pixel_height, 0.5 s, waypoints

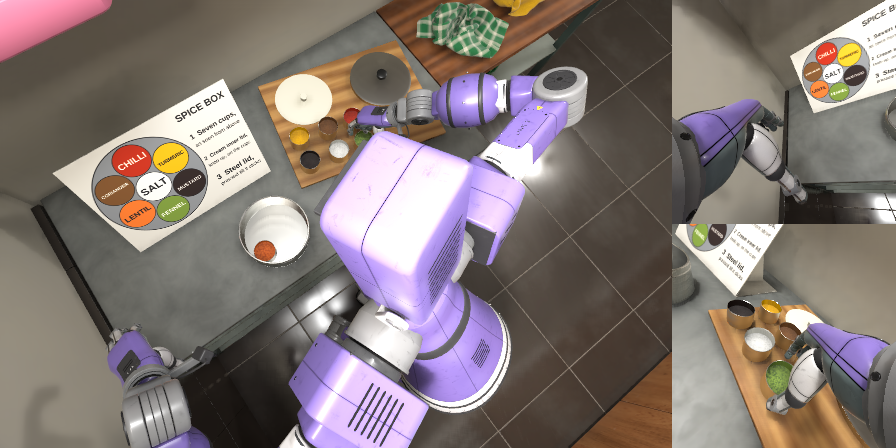R 134 999 516, -7 99 -14, -87 0 49, 46, tips 14 5 124, 15 89 125, 6 44 74, -10 41 66. L -278 735 -42, 0 100 0, 84 0 -54, 96, tips 15 12 123, 21 -106 124, 4 -106 125, -13 -107 122. Base. Camera 1060, 5 97 25, 100 -5 0

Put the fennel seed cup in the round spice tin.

R363140050501500500501t500500500i500500500m500500500r500500500 B500500500
